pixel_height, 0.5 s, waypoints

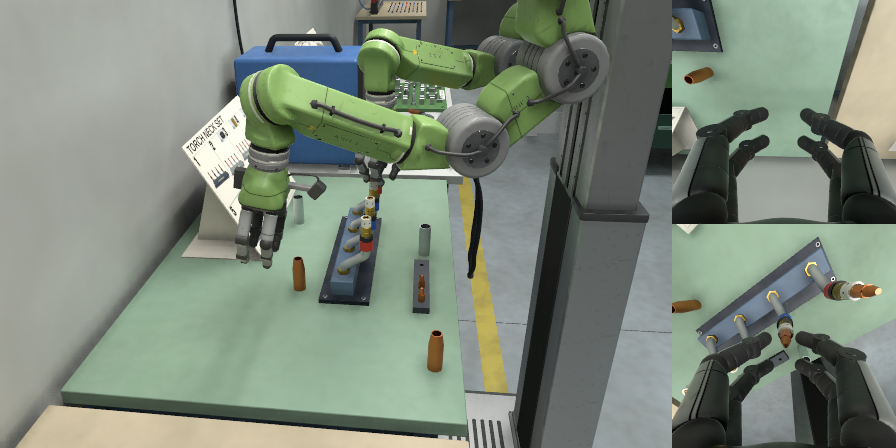R 81 466 1145, 0 100 0, 64 0 77, 26, tips 19 -21 147, 18 21 147, -18 21 147, -18 -21 147. L -134 453 808, -17 99 3, -14 0 -99, 34, tips 18 25 147, 18 -25 146, -18 -25 146, -18 25 146. Base. Camera 652, -1 45 89, 100 3 0

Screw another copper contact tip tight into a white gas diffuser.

R381173186500462500500t500500500i500500500m500500500r500500500 L259249199t500500500i500500500m500501500r500499500 B500500500
